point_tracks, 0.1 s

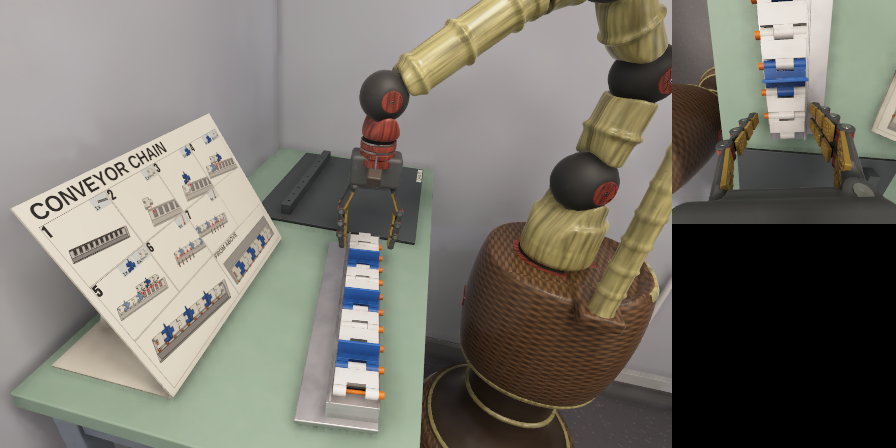R 63 28 790, -6 86 50, -99 -10 5, 84. Camera 485, 6 -86 -51
0: (372.8, 182.2, 0.729)
1: (391.9, 239.4, 0.787)
2: (340.5, 234.1, 0.792)

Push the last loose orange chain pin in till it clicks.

0: (374.0, 171.7, 0.719)
1: (393.3, 230.5, 0.777)
2: (341.2, 225.2, 0.782)
